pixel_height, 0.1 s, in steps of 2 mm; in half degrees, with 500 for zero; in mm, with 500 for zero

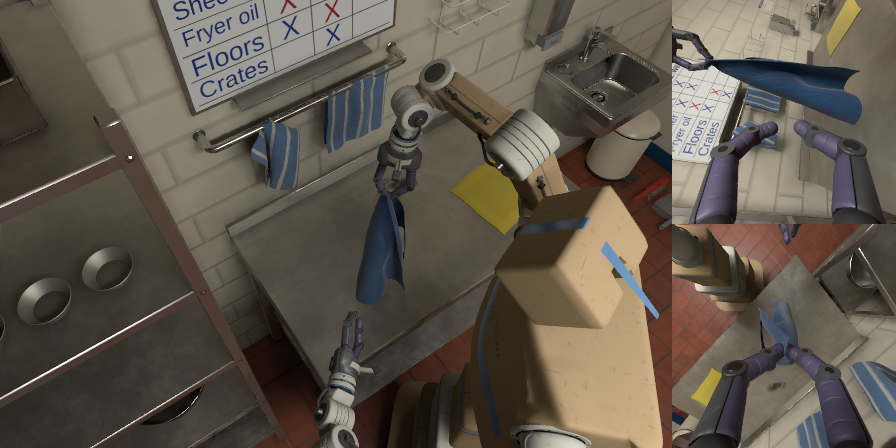R 92 921 707, -13 99 -12, -97 -10 24, 0, tips 0 -5 146, 0 5 147. L 12 1124 495, 22 6 97, 27 96 -12, 17, tips 0 19 143, 0 -14 143. Camera 2299, -3 83 56, 100 3 0

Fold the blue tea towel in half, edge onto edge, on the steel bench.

R387195689500500500501t500527482i500461471 L358321582491499484523t500510503i500486504
